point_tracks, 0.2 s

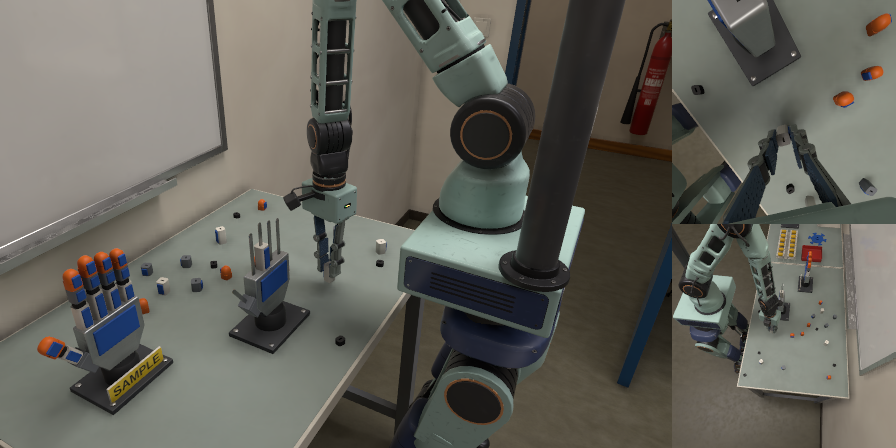R -14 83 1060, -1 88 48, -73 -33 59, 21. Base. Camera 644, 1 -88 -48
0: (328.1, 211.8, 1.003)
1: (335.3, 266.9, 1.048)
2: (320.9, 259.4, 1.072)
base: (0.000, 0.000, 0.000)

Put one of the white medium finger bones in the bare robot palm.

0: (323.8, 197.5, 0.984)
1: (326.8, 252.6, 1.035)
2: (321.5, 248.3, 1.049)
